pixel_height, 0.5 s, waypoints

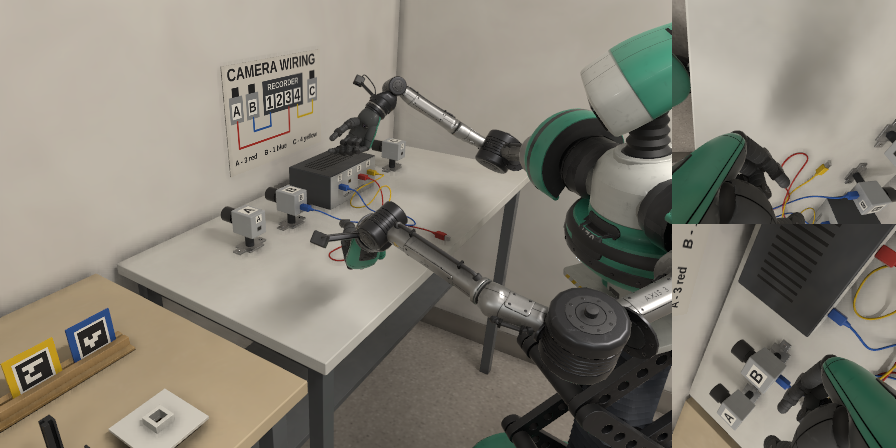R -6 401 1312, -71 16 -68, -10 94 32, 13, tips 15 27 124, 15 67 126, 6 44 74, -10 40 66, -21 38 60. L 18 479 954, -26 2 96, -6 -100 0, 15, tips 15 -26 124, 15 -68 125, 6 -43 74, -10 -40 66, -22 -40 60. Base. Camera 612, 0 43 90, 100 0 0

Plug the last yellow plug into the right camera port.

R330173153568476511499t500500500i500500500m500499500r500500500l501500499 L343233133500500500501t500501500i500500500m500500499r500500499l500501499 B500501500
